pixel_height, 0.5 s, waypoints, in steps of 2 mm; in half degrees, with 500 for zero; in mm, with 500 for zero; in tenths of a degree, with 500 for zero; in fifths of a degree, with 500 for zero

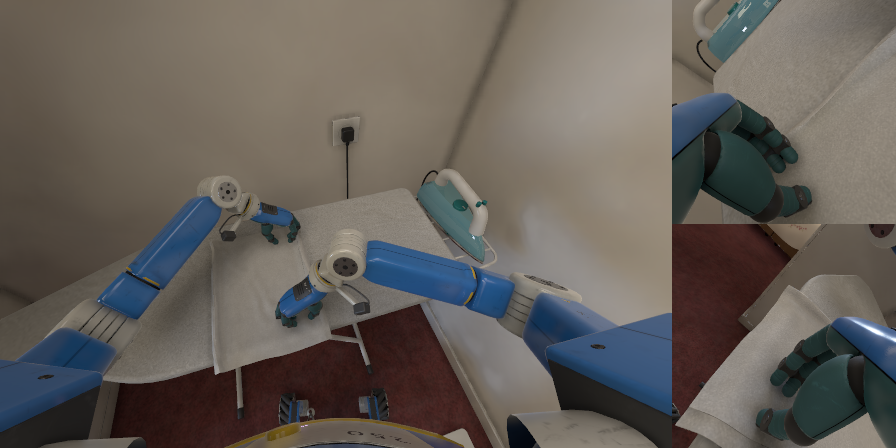R -75 597 213, 0 100 0, -96 0 -29, 25, tips 16 27 124, 21 68 126, 5 66 125. L -146 597 431, 0 100 0, -96 0 -29, 24, tips 15 -27 124, 21 -66 125, 4 -67 125. Base. Head -3 51. Camera 1492, 0 78 63, 100 0 0

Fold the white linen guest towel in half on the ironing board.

R308315447500498500499t499500500i499498499m500500500 L285237447500498501501t500500500i500498500m500499500
